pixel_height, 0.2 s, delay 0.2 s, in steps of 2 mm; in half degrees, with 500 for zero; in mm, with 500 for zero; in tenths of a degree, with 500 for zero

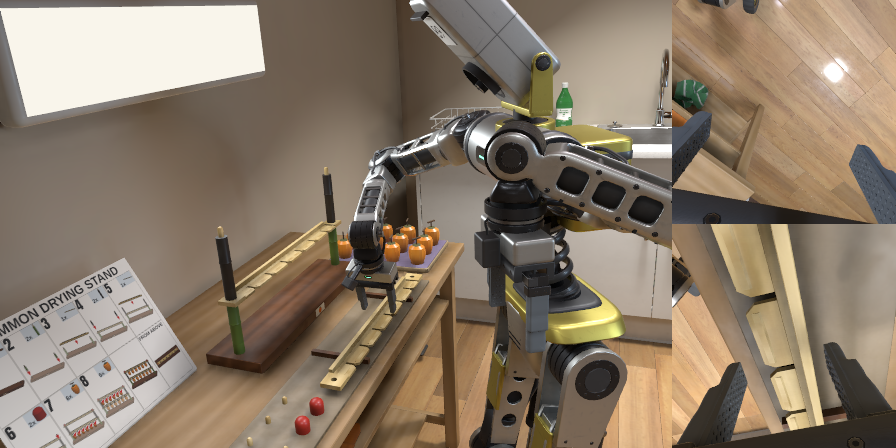R 44 640 1292, 10 96 24, -91 0 41, 62. L 189 358 658, 0 100 0, 10 0 -99, 110. Base. Camera 1489, -3 31 95, 100 9 0

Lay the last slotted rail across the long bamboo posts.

R378311415499501500500 L514316566 B500500500
